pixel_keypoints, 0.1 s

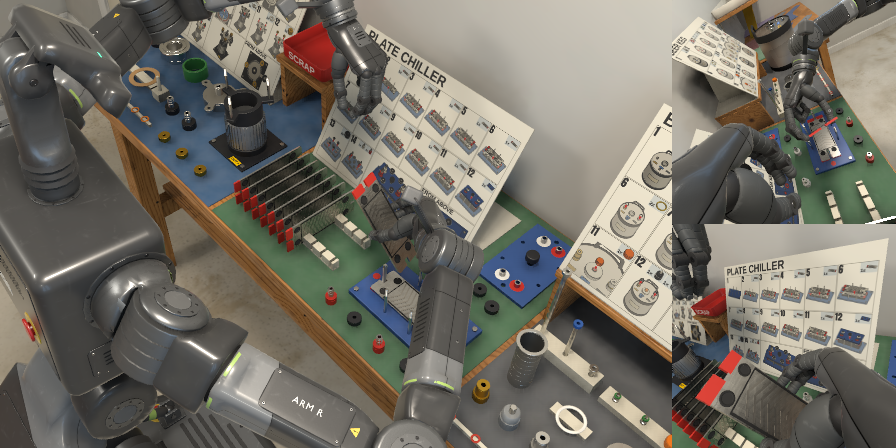R 86 -3 1247, -66 10 75, 57 -58 58, 55, tips 14 12 124, 24 81 125, 6 82 125, -10 42 56, -22 42 51. L 24 -199 1255, -12 77 63, -76 -47 44, 14, tips 15 -32 125, 23 -61 125, 7 -61 126, -10 -40 66, -22 -40 59. Base. Camera 1103, 0 -67 -75

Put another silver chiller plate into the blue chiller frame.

R603486494545526504565496497t502511499i499496500m500494499r499500501l501500500 L523249525508337524520348526t499499500i500500500m500501500r500500500l501501501 B500500500
